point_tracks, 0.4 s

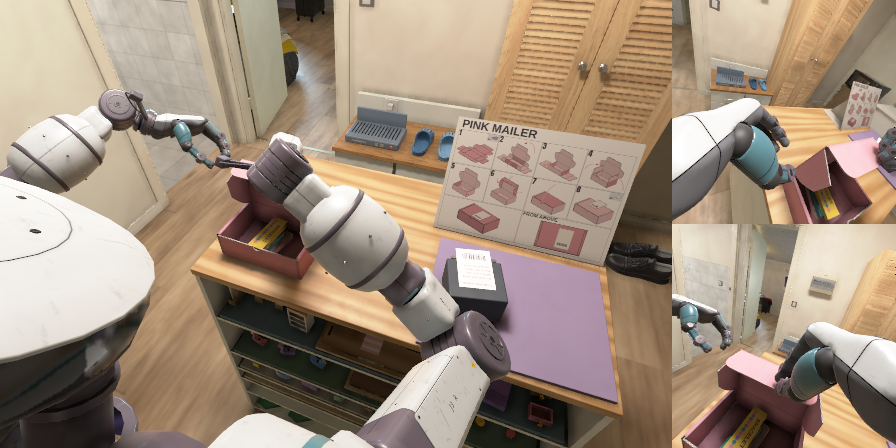R -135 -108 882, -24 38 89, 26 -86 44, 0, tips 21 45 154, 29 60 154, 6 61 153. L -316 -175 1027, 65 76 6, -53 50 -69, 34, tips 21 -31 153, 30 -85 155, 6 -85 154. Base. Camera 1649, -3 -73 -68
0: (281.7, 145.5, 0.775)
1: (274.1, 178.7, 0.878)
2: (276.9, 171.5, 0.886)
3: (0.021, 0.045, 0.154)
4: (0.029, 0.060, 0.154)
5: (0.006, 0.061, 0.153)
10: (184.5, 121.1, 1.020)
11: (207.4, 160.4, 1.008)
12: (222.5, 152.5, 1.045)
13: (0.021, -0.031, 0.153)
14: (0.030, -0.085, 0.155)
15: (0.006, -0.085, 0.154)
base: (0.000, 0.000, 0.000)

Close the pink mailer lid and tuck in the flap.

0: (284.2, 156.0, 0.795)
1: (276.3, 187.4, 0.897)
2: (279.1, 180.3, 0.906)
3: (0.022, 0.055, 0.151)
4: (0.030, 0.060, 0.153)
10: (184.3, 121.0, 1.019)
11: (207.3, 160.2, 1.008)
12: (222.3, 152.4, 1.045)
13: (0.021, -0.031, 0.154)
15: (0.006, -0.086, 0.154)
